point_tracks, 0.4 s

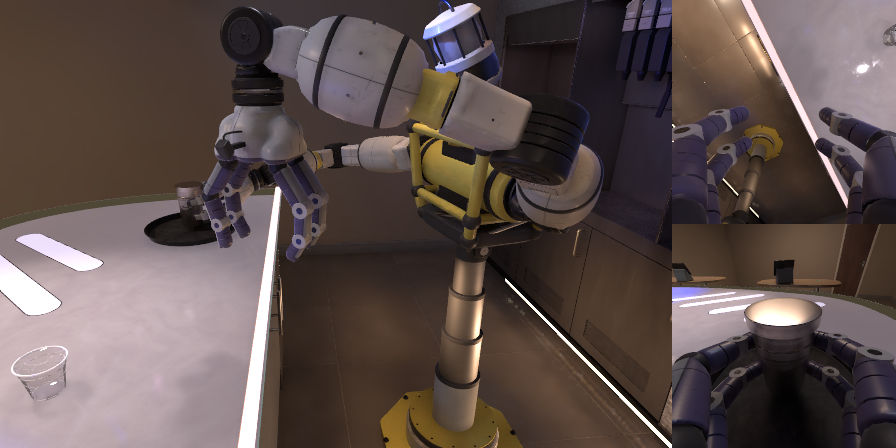R -541 -70 1637, -84 41 -35, -48 -29 82, 77, tips 29 -51 234, 29 52 234, -29 49 234, -29 -49 234. L -127 24 796, 0 94 35, -92 -14 37, 115, tips 30 70 234, 29 -71 234, -29 -70 234, -29 71 234. Camera 595, 0 -94 -34
0: (221.5, 192.3, 1.679)
1: (194.6, 207.8, 1.596)
2: (189.2, 201.1, 1.677)
3: (0.029, -0.051, 0.234)
4: (0.029, 0.052, 0.234)
5: (-0.029, 0.049, 0.234)
6: (-0.029, -0.049, 0.234)
10: (262.1, 172.2, 0.754)
11: (235.1, 230.9, 0.821)
12: (298.6, 241.7, 0.771)
13: (0.030, 0.070, 0.234)
14: (0.029, -0.071, 0.234)
15: (-0.029, -0.070, 0.234)
16: (-0.029, 0.071, 0.234)

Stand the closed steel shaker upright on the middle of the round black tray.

0: (221.7, 194.1, 1.681)
1: (194.3, 209.1, 1.605)
2: (189.7, 203.4, 1.673)
3: (0.029, -0.025, 0.228)
4: (0.029, 0.015, 0.225)
5: (-0.029, 0.013, 0.223)
6: (-0.029, -0.013, 0.223)
10: (262.1, 172.2, 0.754)
11: (235.0, 230.9, 0.821)
12: (298.7, 241.7, 0.771)
13: (0.029, 0.071, 0.234)
15: (-0.029, -0.072, 0.235)
